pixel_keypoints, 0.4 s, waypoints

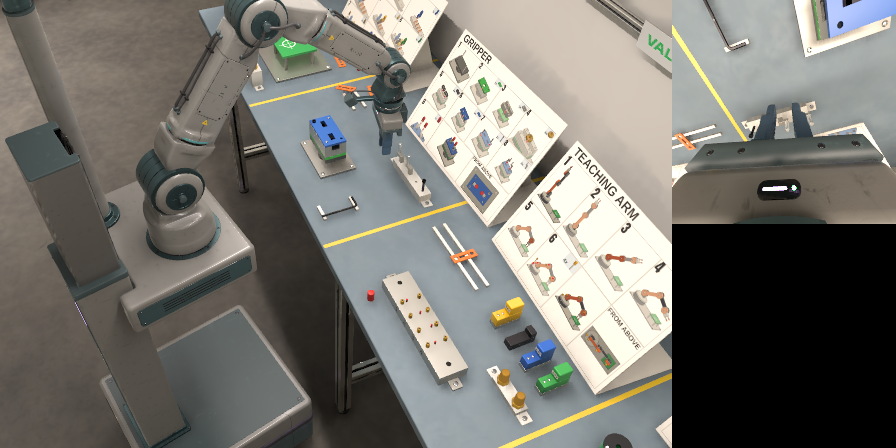R 119 -191 1591, 0 67 75, -17 -73 66, 22. Base. Camera 1160, 0 -67 -74

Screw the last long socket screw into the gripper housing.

R584348480587412484574399479 B500500500
